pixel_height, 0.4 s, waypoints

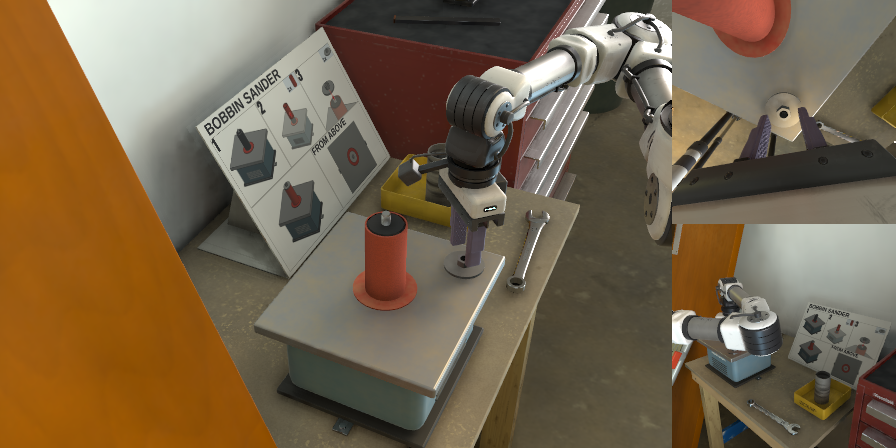R 164 693 839, 0 100 0, -29 0 96, 39. Base. Camera 877, -2 61 79, 100 3 0

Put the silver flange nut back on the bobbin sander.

R464255169 B500500500
